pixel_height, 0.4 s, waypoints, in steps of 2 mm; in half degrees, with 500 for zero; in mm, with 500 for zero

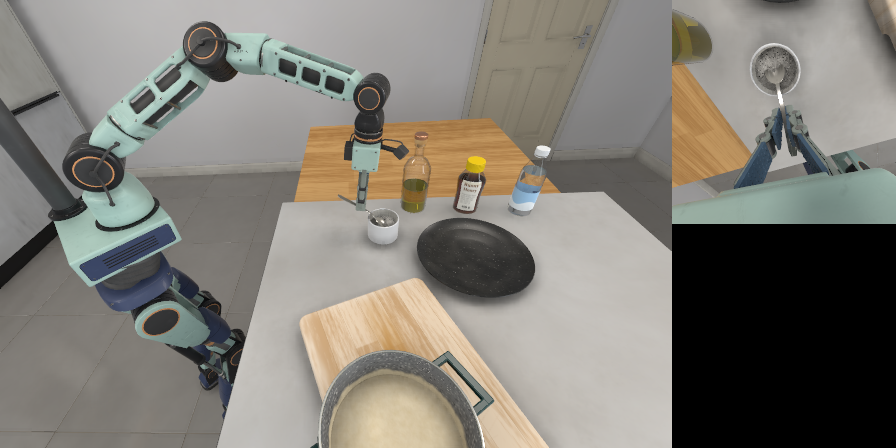R 38 483 662, -9 100 3, -14 1 -99, 8. Camera 1511, -4 64 77, 100 6 0

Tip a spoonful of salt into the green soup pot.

R356198519499501485492
